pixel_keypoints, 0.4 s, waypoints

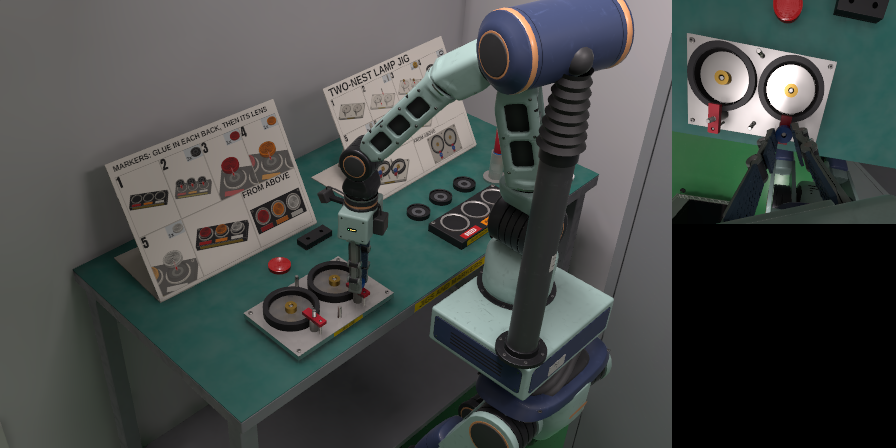R 45 108 1684, -1 81 59, 35 -55 76, 26. Base. Camera 2055, 1 -80 -60

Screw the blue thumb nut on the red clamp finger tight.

R523507499517593496526567502 B500500500
